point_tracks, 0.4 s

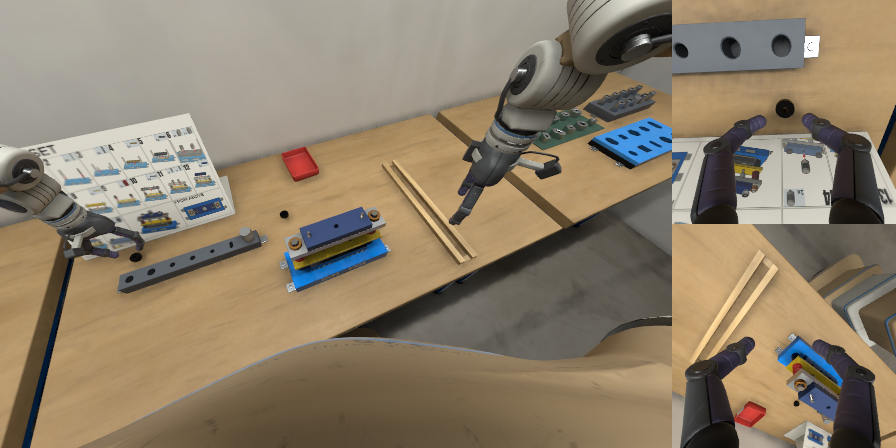R 251 -41 457, 0 55 83, -47 73 -49, 68, tips 0 -43 146, 0 42 147. L -569 71 606, 0 56 83, -92 33 -22, 42, tips 0 29 146, 0 -29 147. Base. Head -9 56. Camera 596, 0 -55 -83
0: (493.1, 155.8, 0.357)
1: (462.4, 188.8, 0.478)
2: (453.6, 218.6, 0.435)
3: (0.000, -0.043, 0.146)
4: (0.000, 0.042, 0.147)
10: (83.1, 225.0, 0.506)
11: (111.6, 253.4, 0.599)
12: (137.2, 245.4, 0.612)
13: (0.000, 0.029, 0.146)
14: (0.000, -0.029, 0.147)
base: (0.000, 0.000, 0.000)
head: (-0.152, 0.983)

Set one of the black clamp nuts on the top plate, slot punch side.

0: (495.9, 155.2, 0.357)
1: (464.9, 188.5, 0.478)
2: (456.0, 218.1, 0.435)
10: (84.0, 225.2, 0.508)
11: (112.2, 253.2, 0.601)
12: (137.8, 245.3, 0.615)
14: (0.000, -0.028, 0.146)
